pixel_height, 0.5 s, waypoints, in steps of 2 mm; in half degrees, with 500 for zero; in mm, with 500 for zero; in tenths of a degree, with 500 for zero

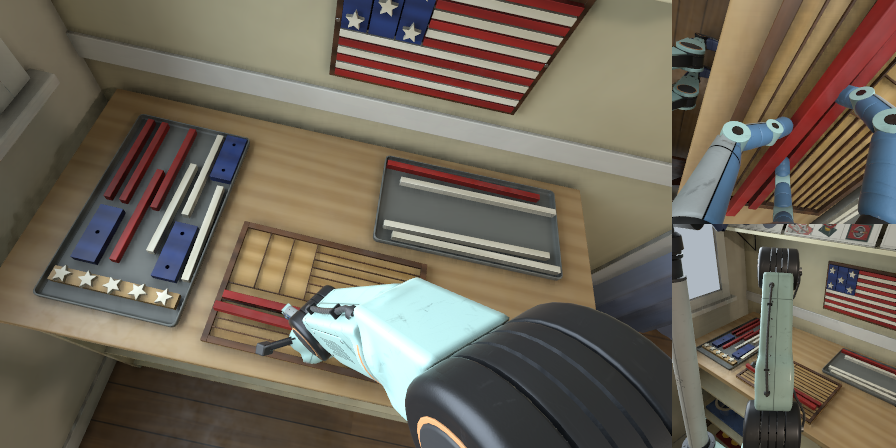R 35 764 149, -2 99 11, 21 -10 97, 65, tips 0 1 142, 53 30 147, -52 28 147. Base. Camera 1647, 9 88 46, 99 -10 0

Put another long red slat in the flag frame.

R312339439502499500499t500504498i499496500m501496500 B500500500
